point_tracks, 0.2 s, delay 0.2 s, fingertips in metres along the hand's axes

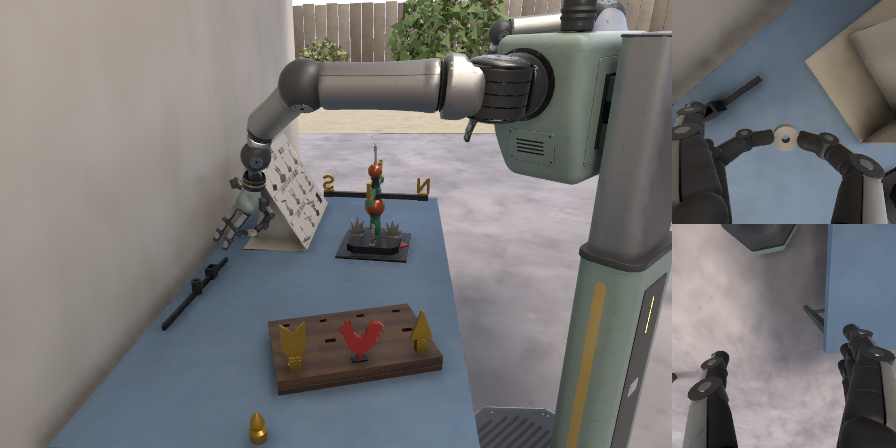R 495 -282 1617, 3 93 36, -99 -3 15, 126, tips 0 -75 145, 23 74 147, 0 74 147, -23 74 147. L -233 26 1376, -15 83 53, 75 -25 61, 23, tips 0 23 129, 23 -90 139, 0 -18 131, -23 -90 139. Base. Camera 609, -2 -93 -36
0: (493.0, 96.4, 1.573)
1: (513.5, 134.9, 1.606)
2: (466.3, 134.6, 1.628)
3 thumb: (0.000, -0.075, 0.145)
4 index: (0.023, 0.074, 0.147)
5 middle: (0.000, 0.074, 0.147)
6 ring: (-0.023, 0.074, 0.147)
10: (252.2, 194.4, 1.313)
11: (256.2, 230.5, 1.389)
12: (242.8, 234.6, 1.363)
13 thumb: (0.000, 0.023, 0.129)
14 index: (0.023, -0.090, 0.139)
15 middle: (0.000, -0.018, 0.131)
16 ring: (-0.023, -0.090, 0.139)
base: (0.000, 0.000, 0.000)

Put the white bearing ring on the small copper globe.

0: (493.0, 96.5, 1.574)
1: (513.5, 135.0, 1.606)
2: (466.3, 134.7, 1.629)
10: (266.8, 168.6, 1.270)
11: (267.6, 208.2, 1.342)
12: (259.1, 210.7, 1.325)
13 thumb: (0.000, 0.019, 0.127)
14 index: (0.023, -0.086, 0.141)
15 middle: (0.000, -0.012, 0.128)
16 ring: (-0.023, -0.083, 0.142)
